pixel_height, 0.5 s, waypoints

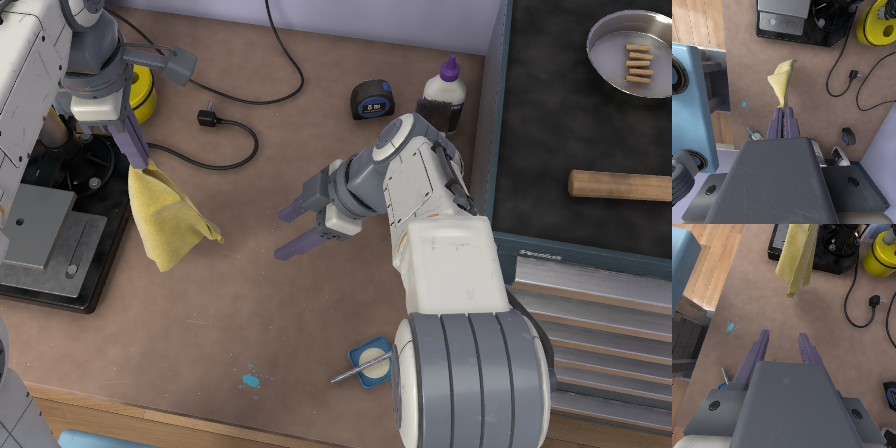R -75 755 364, -59 81 3, 6 0 100, 43. L -227 612 394, -1 100 0, -3 0 100, 2. Camera 924, -1 89 45, 100 1 0

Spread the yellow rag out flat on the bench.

R281238155501515508505 L137153313500485500502
